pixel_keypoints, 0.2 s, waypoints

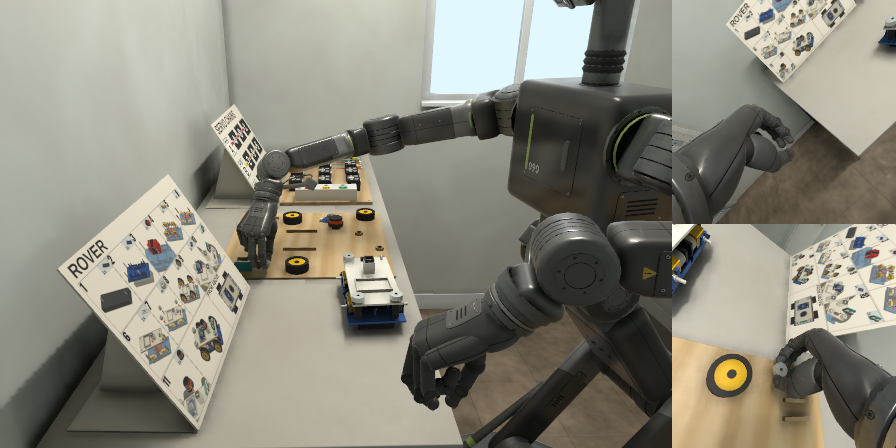R -165 85 1160, 0 93 38, -31 36 -88, 17, tips 15 32 125, 23 64 126, 6 63 125, -10 41 58, -21 41 52. L 123 198 577, 0 93 38, 97 8 -22, 5, tips 15 -37 124, 24 -56 125, 6 -57 125, -10 -40 66, -22 -39 60. Base. Camera 551, 0 -93 -38

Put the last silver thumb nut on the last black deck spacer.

R434472491438542486436548497t500509498i499495499m500496499r500501498l500500500 L613620500618756499592750501t500501500i500500500m499501500r500500500l500500500 B500500500
